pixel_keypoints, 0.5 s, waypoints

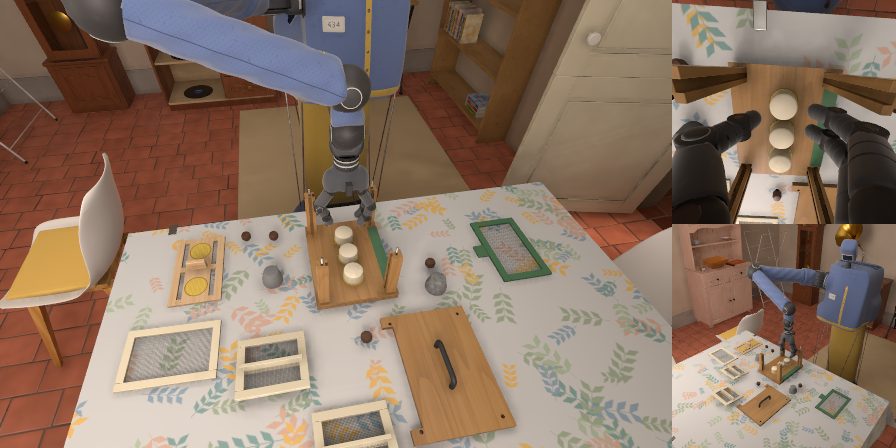R 23 -18 936, 0 68 73, 99 -12 12, 60, tips 0 -42 176, 15 40 178, -15 40 178. Base. Camera 785, 0 -68 -73

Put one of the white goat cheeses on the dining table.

R507463547495511543519507541t500507500i500492500m500492500 B500500500
